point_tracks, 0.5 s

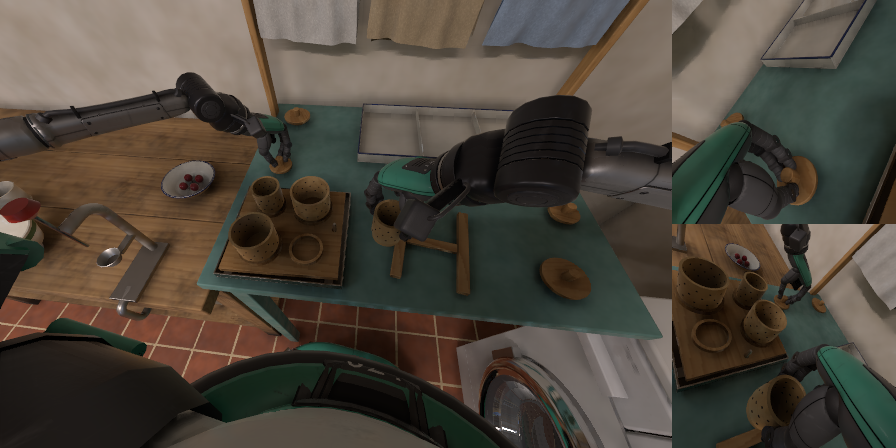R 88 -9 388, 2 55 83, -56 -69 47, 49, tips 15 12 125, 24 77 125, 6 76 125, -10 42 56, -22 42 51. L -143 -161 595, 2 56 83, -60 67 -44, 9, tips 15 -33 124, 24 -60 125, 6 -55 125, -10 -43 56, -22 -42 51. Base. Head 14 52. Camera 433, -2 -55 -83
0: (405.7, 160.6, 0.289)
1: (403.9, 232.7, 0.372)
2: (375.6, 203.8, 0.405)
3: (0.015, 0.012, 0.125)
4: (0.024, 0.077, 0.125)
5: (0.006, 0.076, 0.125)
6: (-0.010, 0.042, 0.056)
7: (-0.022, 0.042, 0.051)
10: (264.5, 112.6, 0.495)
11: (273.3, 161.3, 0.589)
12: (281.5, 154.8, 0.601)
13: (0.015, -0.033, 0.124)
14: (0.024, -0.060, 0.125)
15: (0.006, -0.055, 0.125)
16: (-0.010, -0.043, 0.056)
17: (-0.022, -0.042, 0.051)
base: (0.000, 0.000, 0.000)
head: (0.250, 0.900)

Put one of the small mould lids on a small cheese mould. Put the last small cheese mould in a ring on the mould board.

0: (320.4, 168.7, 0.284)
1: (335.8, 235.8, 0.372)
2: (316.1, 213.3, 0.396)
3: (0.016, 0.026, 0.123)
4: (0.023, 0.069, 0.124)
5: (0.006, 0.070, 0.124)
6: (-0.010, 0.042, 0.057)
7: (-0.021, 0.041, 0.052)
10: (264.6, 112.9, 0.496)
11: (274.6, 160.5, 0.591)
12: (280.3, 156.0, 0.600)
13: (0.016, -0.041, 0.122)
14: (0.023, -0.053, 0.123)
15: (0.006, -0.054, 0.125)
16: (-0.010, -0.044, 0.055)
17: (-0.021, -0.042, 0.051)
head: (0.249, 0.900)
